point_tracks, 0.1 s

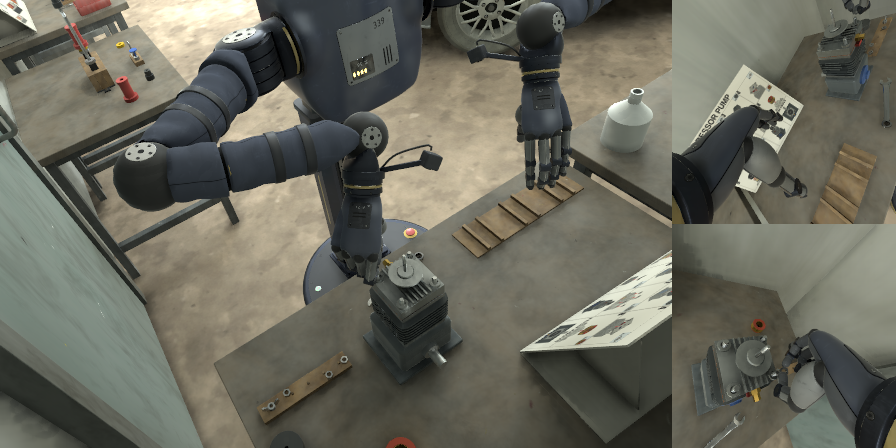R 63 77 824, 16 66 74, -22 75 -62, 2, tips 17 33 107, 19 57 108, 6 45 65, -10 43 57, -22 41 52. L 343 -116 900, 16 66 74, 6 -75 66, 96, tips 15 14 122, 21 -109 123, 4 -109 124, -13 -109 121, -28 -107 100. Base. Camera 894, -16 -66 -74
0: (365.3, 221.6, 0.736)
1: (374.7, 264.5, 0.831)
2: (372.3, 275.5, 0.817)
3: (0.017, 0.033, 0.107)
4: (0.019, 0.057, 0.108)
5: (0.006, 0.045, 0.065)
6: (-0.010, 0.043, 0.057)
7: (-0.022, 0.041, 0.052)
10: (535.9, 102.5, 0.811)
11: (520.6, 137.6, 0.938)
12: (533.1, 180.9, 0.861)
13: (0.015, 0.014, 0.122)
14: (0.021, -0.109, 0.123)
15: (0.004, -0.109, 0.124)
16: (-0.013, -0.109, 0.121)
17: (-0.028, -0.107, 0.100)
base: (0.000, 0.000, 0.000)

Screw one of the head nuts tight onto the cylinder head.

0: (366.7, 222.2, 0.740)
1: (375.9, 265.3, 0.835)
2: (373.8, 275.1, 0.823)
3: (0.017, 0.037, 0.105)
4: (0.019, 0.053, 0.106)
6: (-0.011, 0.043, 0.057)
7: (-0.021, 0.041, 0.052)
10: (535.5, 102.4, 0.811)
11: (520.3, 137.6, 0.938)
12: (532.7, 180.9, 0.861)
13: (0.015, 0.015, 0.122)
14: (0.021, -0.108, 0.123)
16: (-0.013, -0.110, 0.121)
17: (-0.028, -0.107, 0.099)
